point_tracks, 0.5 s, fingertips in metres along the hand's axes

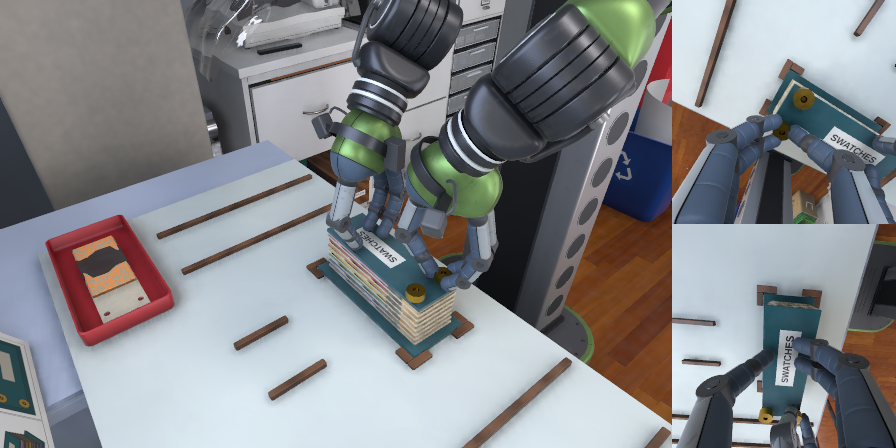R 37 8 568, 3 80 60, 69 -45 57, 20, tips 0 -19 146, 12 18 147, -12 18 146. L 117 50 513, 5 80 59, -87 -25 42, 5, tips 0 12 145, 12 -11 146, -12 -10 145. Base. Camera 446, -3 -80 -60
0: (366.2, 139.7, 0.496)
1: (354.2, 237.2, 0.556)
2: (375.8, 222.1, 0.579)
3 thumb: (0.000, -0.019, 0.146)
4 index: (0.012, 0.018, 0.147)
5 middle: (-0.012, 0.018, 0.146)
10: (452.4, 173.9, 0.442)
11: (430.4, 265.3, 0.519)
12: (452.5, 272.0, 0.508)
13 thumb: (0.000, 0.012, 0.145)
14 index: (0.012, -0.011, 0.146)
15 middle: (-0.012, -0.010, 0.145)
base: (0.000, 0.000, 0.000)

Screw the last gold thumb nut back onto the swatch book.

0: (366.9, 139.4, 0.496)
1: (354.8, 237.0, 0.556)
2: (376.4, 221.8, 0.579)
3 thumb: (0.000, -0.020, 0.146)
10: (453.3, 173.5, 0.442)
11: (433.9, 263.5, 0.521)
12: (450.0, 273.6, 0.506)
13 thumb: (0.000, 0.009, 0.144)
14 index: (0.012, -0.009, 0.145)
15 middle: (-0.012, -0.009, 0.146)
